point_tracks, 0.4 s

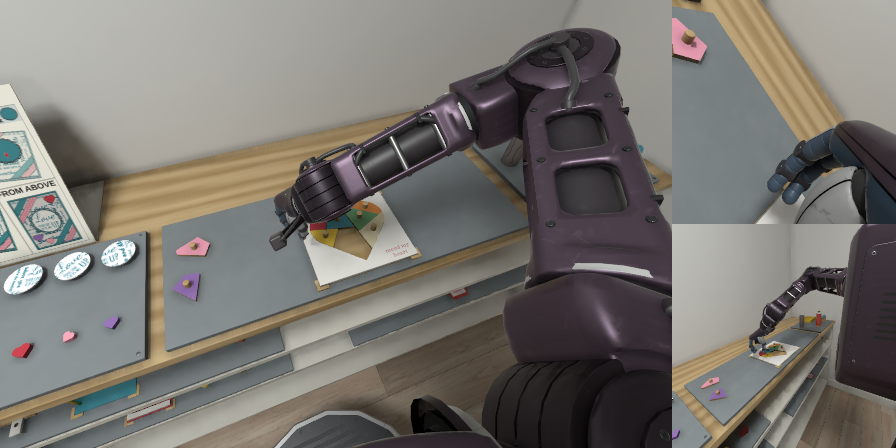R -73 8 566, 5 58 81, -62 -62 48, 25, tips 12 21 104, 20 58 105, 5 58 105, -8 34 55, -18 33 50. Base. Head -22 52. Camera 528, 0 -61 -79
0: (282.9, 182.7, 0.469)
1: (302.0, 235.4, 0.555)
2: (288.5, 220.1, 0.577)
3: (0.012, 0.021, 0.104)
4: (0.020, 0.058, 0.105)
5: (0.005, 0.058, 0.105)
6: (-0.008, 0.034, 0.055)
7: (-0.018, 0.033, 0.050)
base: (0.000, 0.000, 0.000)
head: (-0.383, 0.908)

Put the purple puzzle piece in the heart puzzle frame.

0: (261.5, 188.1, 0.457)
1: (285.9, 238.6, 0.547)
2: (266.6, 227.6, 0.562)
6: (-0.008, 0.033, 0.055)
